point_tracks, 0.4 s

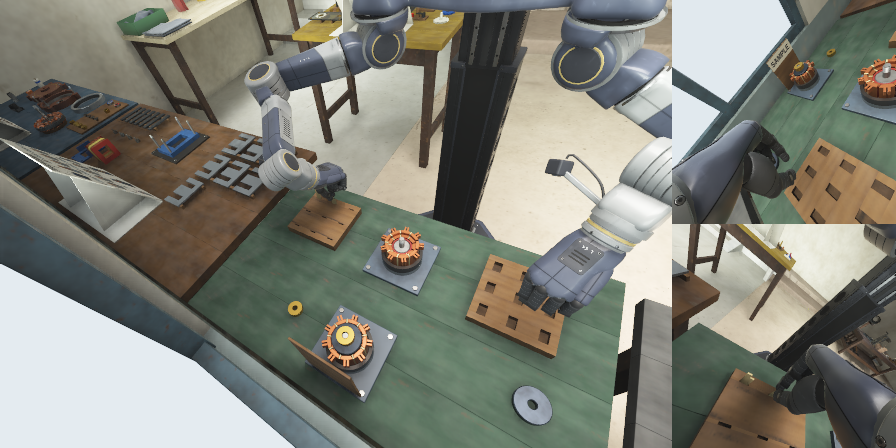R -12 -82 829, 22 56 80, 60 -72 34, 0, tips 15 38 125, 17 50 125, 7 44 65, -10 42 58, -22 41 53. L 328 116 498, 17 62 77, 83 -51 22, 5, tips 15 -33 124, 16 -61 125, 7 -44 74, -10 -40 66, -22 -39 60. Base. Camera 1441, -17 -62 -77
0: (319.2, 161.9, 0.734)
1: (328.4, 195.9, 0.826)
2: (332.8, 190.9, 0.833)
3: (0.015, 0.038, 0.125)
4: (0.017, 0.050, 0.125)
5: (0.007, 0.044, 0.065)
6: (-0.010, 0.042, 0.058)
7: (-0.022, 0.041, 0.053)
10: (562.9, 254.3, 0.406)
11: (538.0, 288.9, 0.501)
12: (527.9, 297.3, 0.495)
13: (0.015, -0.033, 0.124)
14: (0.016, -0.061, 0.125)
15: (0.007, -0.044, 0.074)
16: (-0.010, -0.040, 0.066)
17: (-0.022, -0.039, 0.060)
base: (0.000, 0.000, 0.000)

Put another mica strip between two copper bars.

0: (316.9, 154.2, 0.715)
1: (326.6, 189.7, 0.808)
2: (331.4, 184.8, 0.814)
3: (0.016, 0.049, 0.122)
4: (0.017, 0.046, 0.123)
5: (0.007, 0.044, 0.064)
6: (-0.010, 0.041, 0.058)
7: (-0.021, 0.041, 0.052)
10: (562.9, 254.4, 0.405)
11: (538.0, 289.0, 0.500)
12: (527.9, 297.3, 0.495)
13: (0.016, -0.033, 0.124)
17: (-0.021, -0.039, 0.060)
